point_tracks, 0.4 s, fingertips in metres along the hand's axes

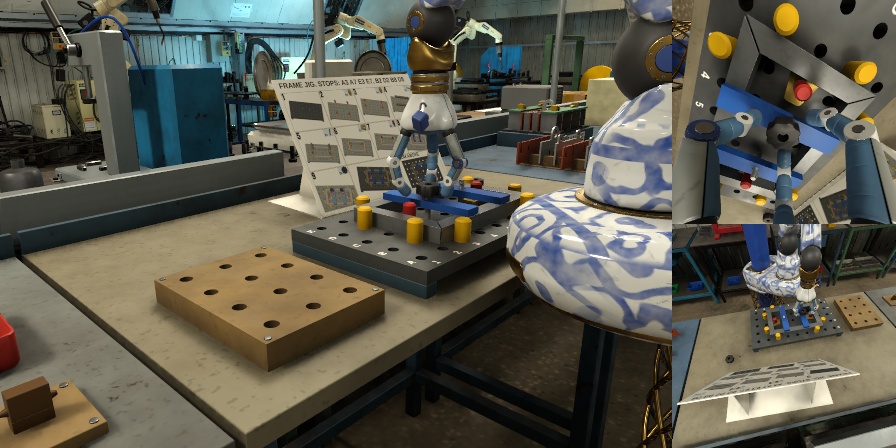R 151 -63 870, 3 96 29, -68 -20 71, 56, tips 0 -37 146, 31 18 147, -31 18 147. Base. Camera 298, -2 -96 -29
0: (428.1, 110.4, 0.835)
1: (445.7, 188.2, 0.843)
2: (408.6, 181.5, 0.897)
3 thumb: (0.000, -0.037, 0.146)
4 index: (0.031, 0.018, 0.147)
5 middle: (-0.031, 0.018, 0.147)
base: (0.000, 0.000, 0.000)

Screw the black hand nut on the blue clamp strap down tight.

0: (428.6, 110.4, 0.835)
1: (449.9, 184.0, 0.871)
2: (403.6, 185.5, 0.869)
